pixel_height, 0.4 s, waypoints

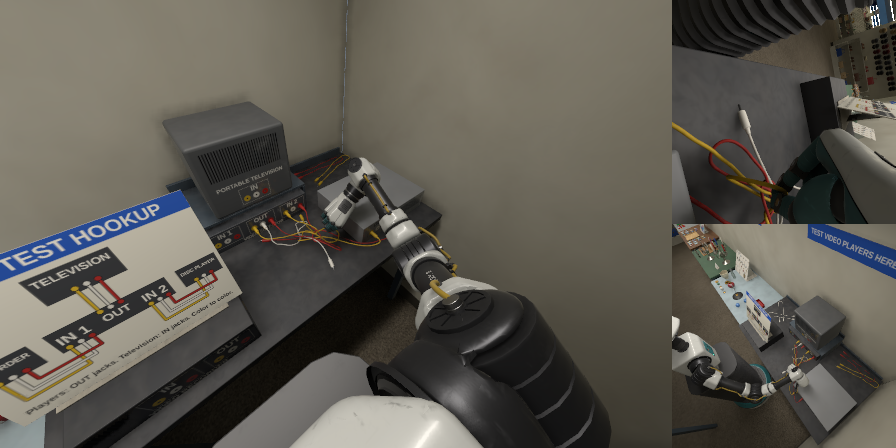R -16 582 530, -47 86 20, -39 0 -92, 0, tips 14 42 124, 17 51 126, 7 45 63, -10 43 56, -22 42 51. Base. Head -38 45. Camera 668, 1 73 69, 100 -1 0

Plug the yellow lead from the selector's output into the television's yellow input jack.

R330228091500502501501t503517494i502482492m500500500r500500500l500500500 B500500500
